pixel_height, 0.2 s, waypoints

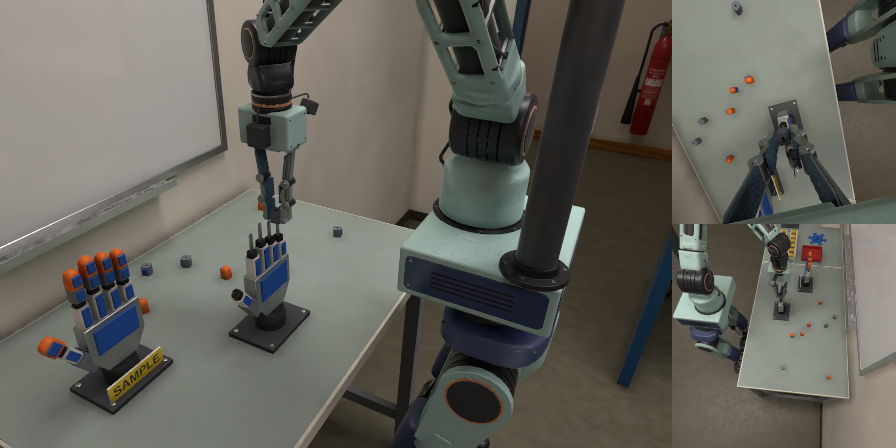R -100 410 800, 0 100 0, 88 0 -48, 21. Base. Camera 644, 0 48 88, 100 -1 0

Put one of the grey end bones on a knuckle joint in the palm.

R276213224500499500479 B500499500
